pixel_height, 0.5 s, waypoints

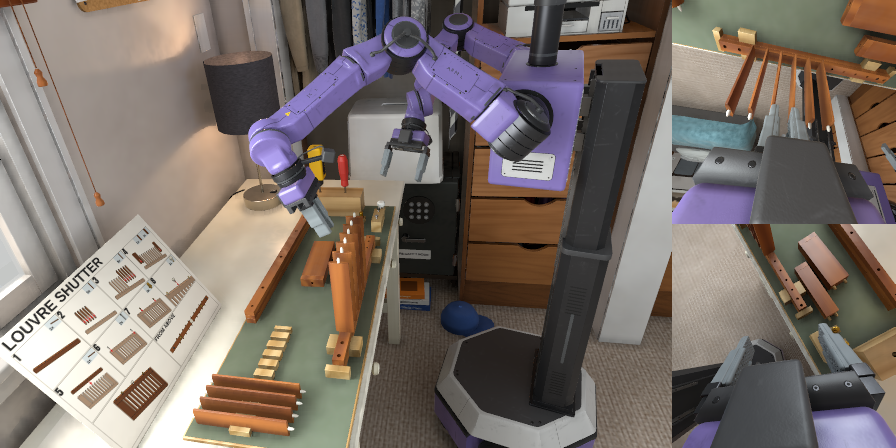R 135 544 1180, -33 77 -55, -85 1 52, 94. L -67 494 837, 42 90 -8, 19 -1 98, 15. Base. Camera 746, -4 50 86, 100 9 0

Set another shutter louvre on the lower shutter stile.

R400173201 L299300207513500568500 B500500500
